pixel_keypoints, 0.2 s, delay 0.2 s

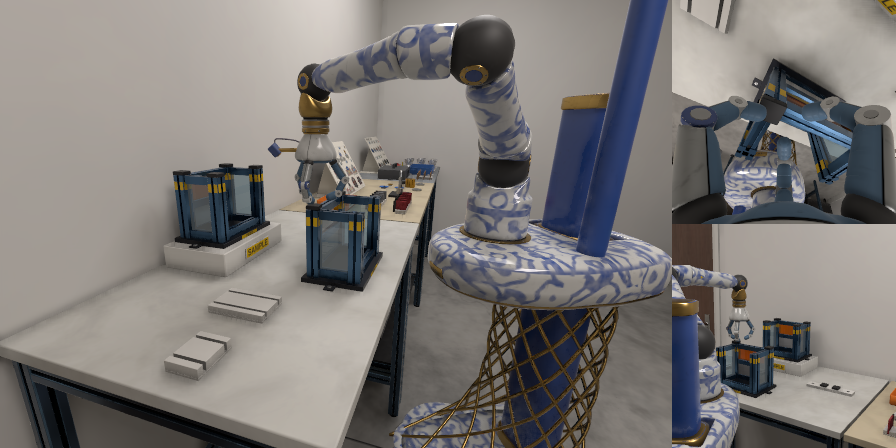R -45 -53 781, -1 96 28, 34 -26 91, 44, tips 0 -30 133, 26 15 133, -26 15 132. Base. Camera 355, 1 -96 -28

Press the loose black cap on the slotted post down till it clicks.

R481389519476472514487463520t500500500i501501499m500499500
